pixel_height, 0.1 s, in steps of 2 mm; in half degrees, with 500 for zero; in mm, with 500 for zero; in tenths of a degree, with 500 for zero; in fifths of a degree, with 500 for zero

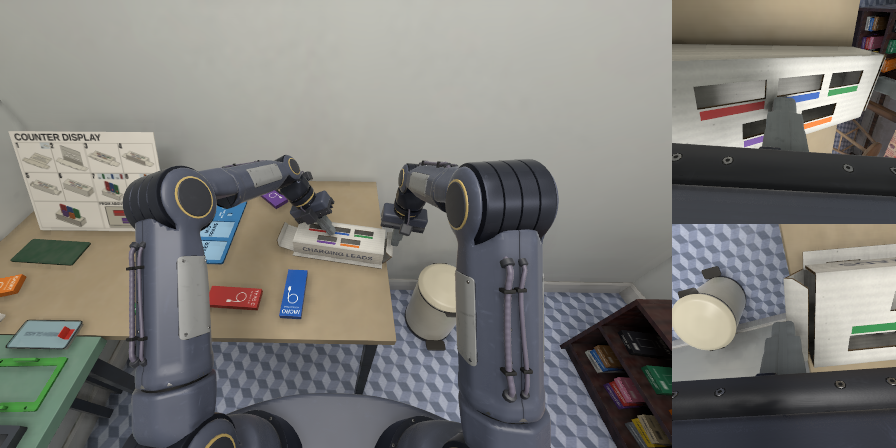R 169 610 500, -7 100 2, -98 -7 16, 0. L -16 599 532, 52 85 -9, 84 -53 -14, 0. Base. Head 2 47. Camera 1466, 0 73 68, 100 0 0

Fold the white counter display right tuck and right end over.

R392241425498500489500 L330230432499500500500 B500500500
